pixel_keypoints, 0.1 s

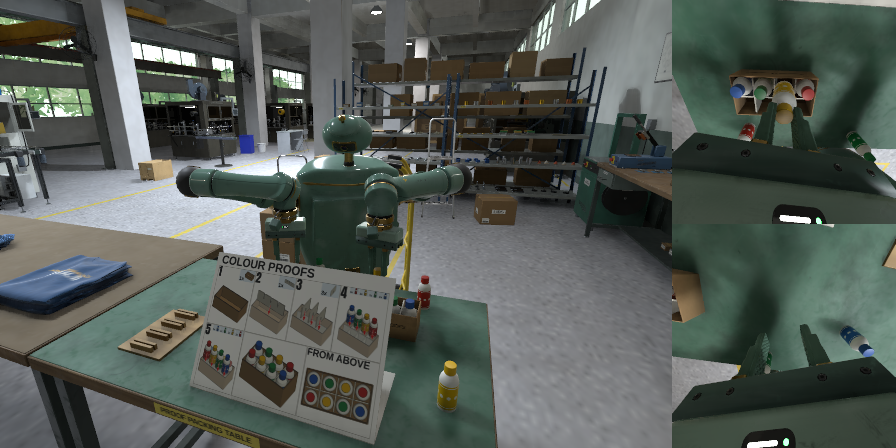R -140 102 1021, 1 95 31, -100 3 -6, 45. L 111 121 919, 1 95 31, -86 -15 49, 22. Base. Camera 1432, -1 -95 -31

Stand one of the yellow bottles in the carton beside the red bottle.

R449492500 L542504500535566498546570502
